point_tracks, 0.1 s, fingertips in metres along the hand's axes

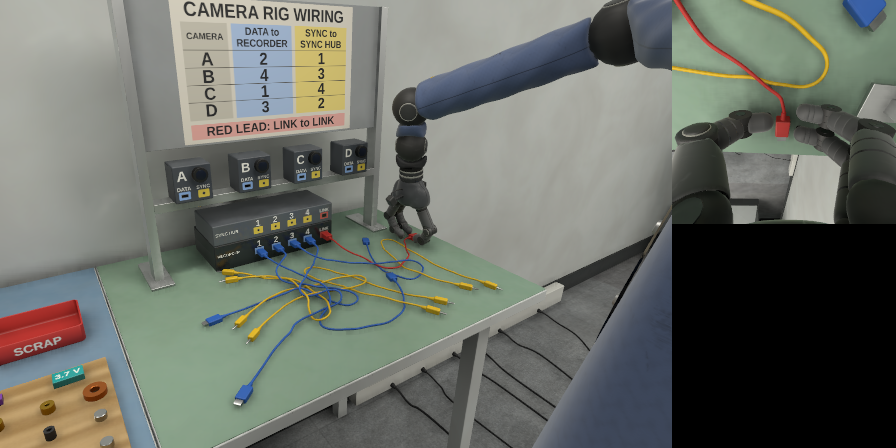R 205 38 1206, 8 87 48, -59 -35 73, 25, tips 0 -24 159, 15 24 160, -15 23 160. Base. Camera 1296, 2 -93 -38
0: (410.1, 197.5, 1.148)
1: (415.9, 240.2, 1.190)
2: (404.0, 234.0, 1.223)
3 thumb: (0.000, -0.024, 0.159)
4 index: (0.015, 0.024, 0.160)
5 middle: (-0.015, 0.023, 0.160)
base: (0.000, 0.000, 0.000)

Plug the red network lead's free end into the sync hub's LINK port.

0: (410.1, 197.6, 1.148)
1: (414.6, 239.5, 1.193)
2: (405.4, 234.8, 1.218)
3 thumb: (0.000, -0.019, 0.159)
4 index: (0.015, 0.020, 0.160)
5 middle: (-0.015, 0.019, 0.160)
